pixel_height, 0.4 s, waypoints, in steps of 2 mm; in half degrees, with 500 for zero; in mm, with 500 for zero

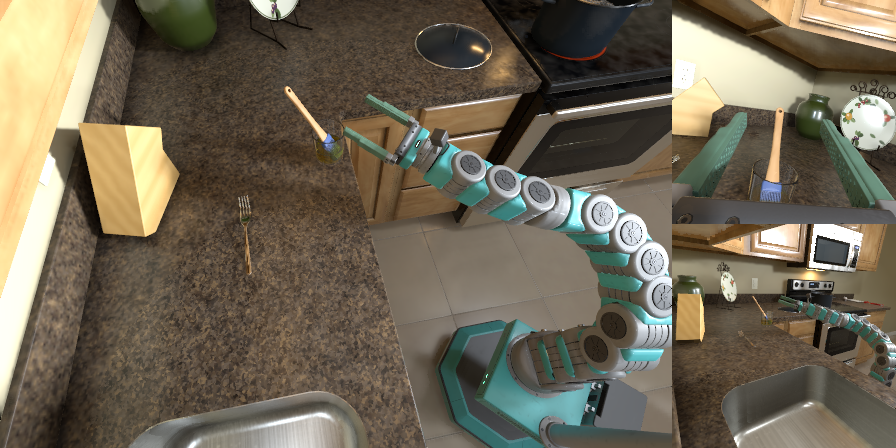R 39 476 515, -85 -25 47, 51 -15 85, 80. Camera 1575, -2 87 49, 100 2 0

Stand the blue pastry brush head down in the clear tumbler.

R359116548500499499500
